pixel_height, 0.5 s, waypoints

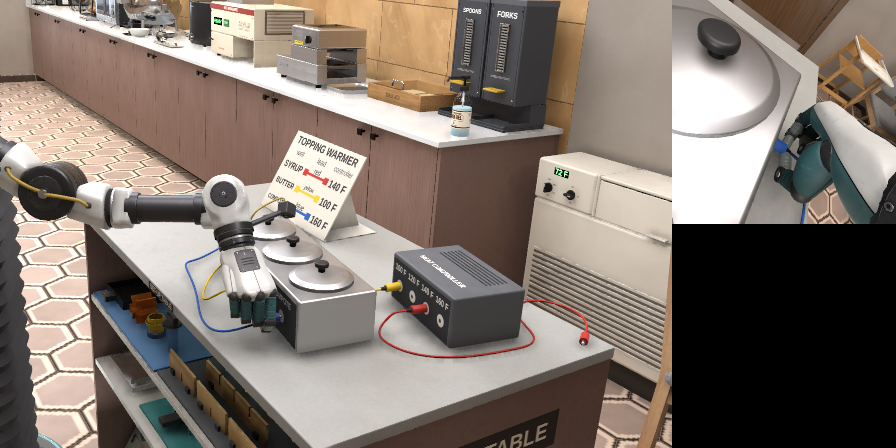R -97 577 1119, 4 100 3, 43 0 -90, 0, tips 15 37 105, 19 55 109, 7 45 62, -10 43 55, -22 42 51. Base. Camera 600, 2 33 94, 100 -5 0

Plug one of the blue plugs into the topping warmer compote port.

R263324028500500499500t502503499i501494497m500500500r500500500l501499500 B500500500
